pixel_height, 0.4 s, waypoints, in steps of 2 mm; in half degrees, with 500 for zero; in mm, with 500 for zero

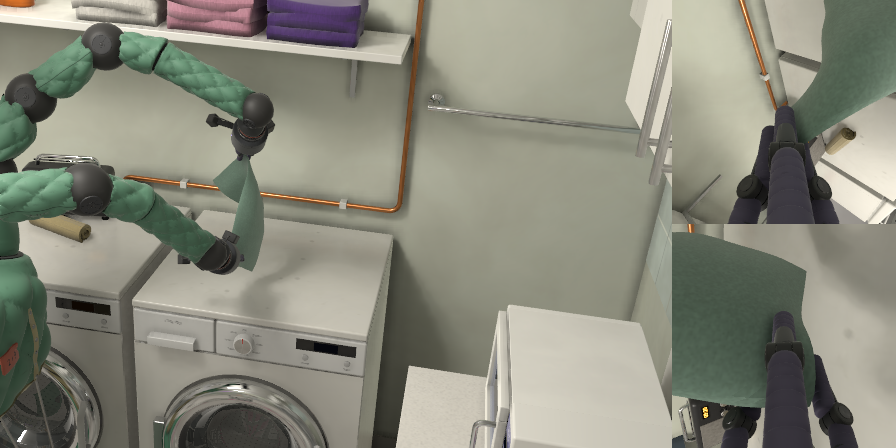R -201 960 1784, 10 51 85, 61 64 -46, 37. L -183 716 1884, -17 70 70, 17 72 -68, 9. Camera 1916, 3 43 90, 100 -6 0

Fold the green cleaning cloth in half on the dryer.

R231257480499500500483 L243154600500500500498
